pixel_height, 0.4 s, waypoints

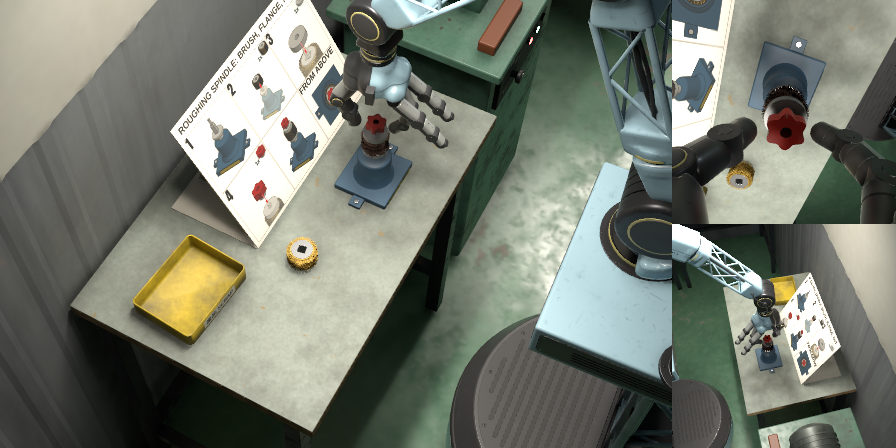R 64 1478 1152, 0 100 0, 97 0 -23, 49, tips 0 -37 175, 30 125 157, 0 35 178, -30 125 157. Camera 1656, 0 85 53, 100 0 0

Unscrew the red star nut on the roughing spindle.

R375119178500501500493t500504500i500501500m500495500r500500500
